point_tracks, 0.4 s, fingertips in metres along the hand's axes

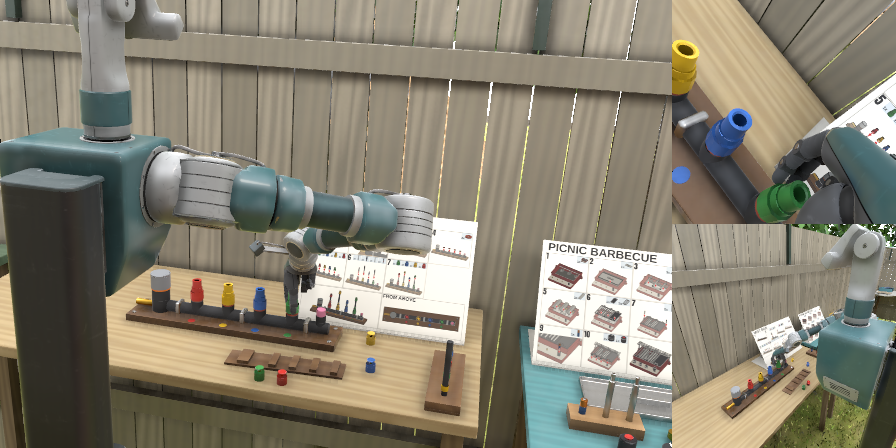R -102 187 1576, -4 95 29, -13 -30 95, 36, tips 15 21 124, 24 72 125, 6 72 125, -10 41 66, -22 39 59. Base. Camera 745, 5 -95 -30
0: (292.7, 254.7, 1.540)
1: (292.2, 307.9, 1.549)
2: (290.7, 298.1, 1.602)
3 thumb: (0.015, 0.021, 0.124)
4 index: (0.024, 0.072, 0.125)
5 middle: (0.006, 0.072, 0.125)
6 ring: (-0.010, 0.041, 0.066)
7 little: (-0.022, 0.039, 0.059)
base: (0.000, 0.000, 0.000)

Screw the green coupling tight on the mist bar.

0: (293.4, 254.0, 1.541)
1: (298.0, 306.5, 1.554)
2: (285.9, 297.8, 1.598)
3 thumb: (0.015, 0.022, 0.124)
4 index: (0.024, 0.073, 0.125)
7 little: (-0.021, 0.039, 0.059)
